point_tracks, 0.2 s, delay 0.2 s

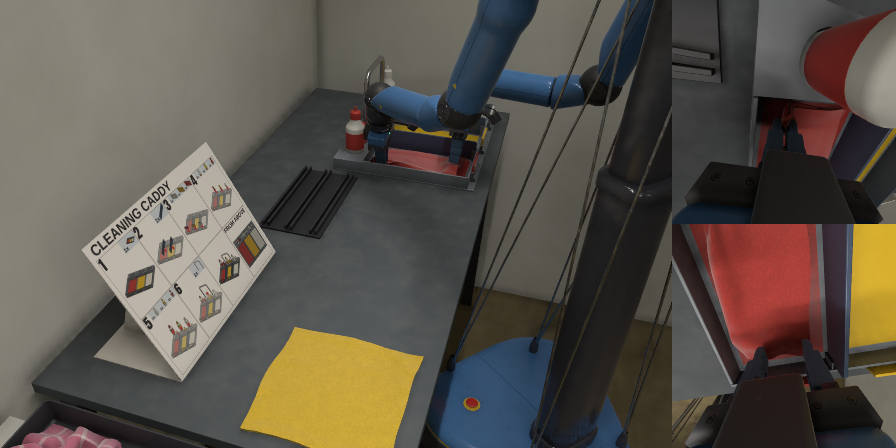R 338 -198 1783, -5 82 57, 32 -53 78, 50. L 131 -182 1804, 8 66 75, 31 -73 61, 8. Base. Camera 1708, 0 -83 -56
0: (462.4, 113.5, 1.714)
1: (453.1, 158.2, 1.755)
2: (457.4, 147.2, 1.810)
10: (379.6, 126.4, 1.714)
11: (382.3, 155.7, 1.813)
12: (379.6, 162.3, 1.796)
base: (0.000, 0.000, 0.000)

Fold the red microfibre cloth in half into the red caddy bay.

0: (458.2, 117.7, 1.731)
1: (451.6, 161.9, 1.773)
2: (455.7, 151.4, 1.824)
10: (379.7, 126.5, 1.715)
11: (382.3, 155.8, 1.813)
12: (379.6, 162.4, 1.796)
